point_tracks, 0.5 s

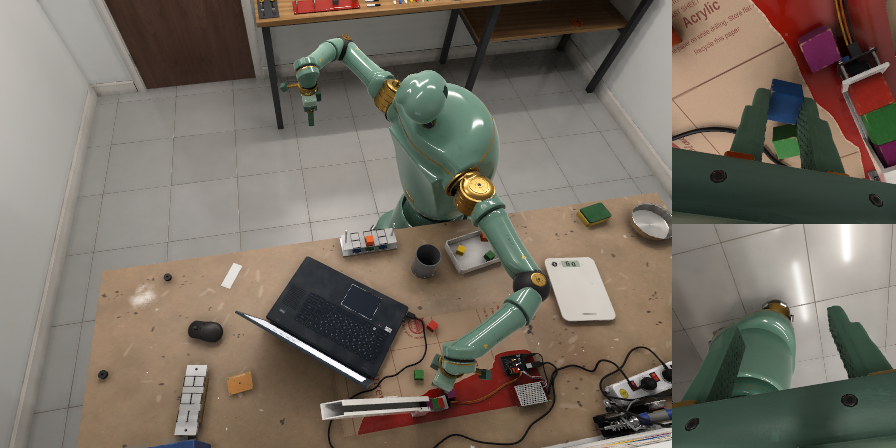R -100 -412 1580, 0 53 85, -17 -84 52, 68. L 298 432 1171, 1 54 84, -49 74 -46, 24. Base. Camera 2036, 0 -53 -85
0: (307.0, 89.6, 1.477)
1: (310.5, 123.0, 1.557)
2: (307.3, 106.8, 1.602)
10: (450.0, 365.2, 1.070)
11: (437.7, 382.9, 1.161)
12: (443.6, 368.9, 1.181)
base: (0.000, 0.000, 0.000)

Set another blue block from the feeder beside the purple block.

0: (307.0, 89.6, 1.478)
1: (310.4, 123.1, 1.557)
2: (307.2, 106.8, 1.602)
10: (447.4, 366.9, 1.095)
11: (435.0, 381.7, 1.189)
12: (440.5, 371.7, 1.204)
